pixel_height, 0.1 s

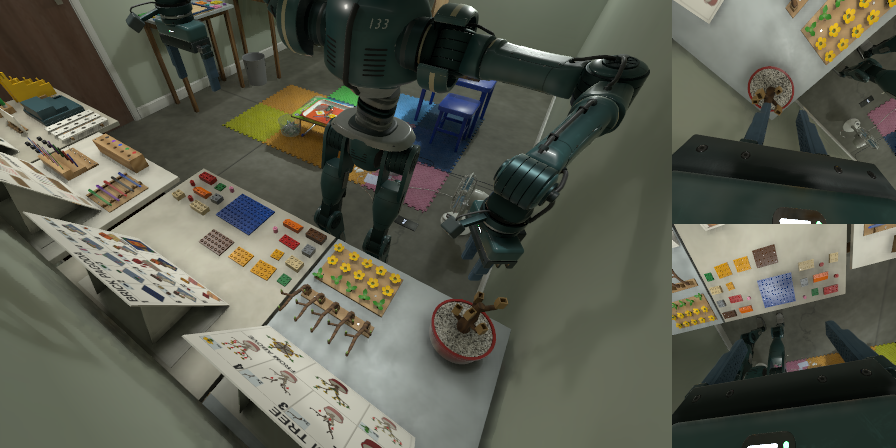R -331 324 741, 0 100 0, -83 0 56, 110. L 262 484 316, 0 100 0, 1 0 100, 37. Base. Camera 779, 0 76 65, 100 -1 0

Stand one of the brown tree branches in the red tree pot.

R197078455 L472278254500538500487 B500500500
